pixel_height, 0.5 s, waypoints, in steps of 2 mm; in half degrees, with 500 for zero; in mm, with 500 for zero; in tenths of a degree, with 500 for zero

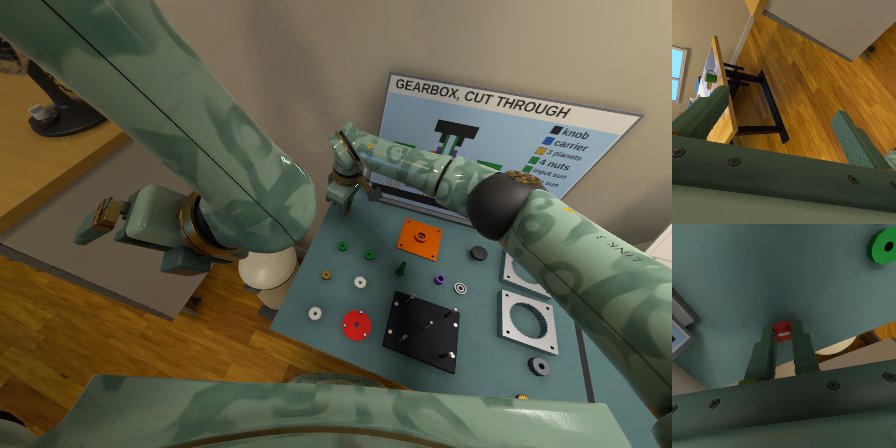R 25 520 403, -1 100 1, -57 0 -82, 17. L -232 266 145, -85 53 7, 53 83 17, 110. Base. Camera 1312, 0 83 56, 100 0 0

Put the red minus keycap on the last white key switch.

R374201422500514500483 L150247523 B500500500
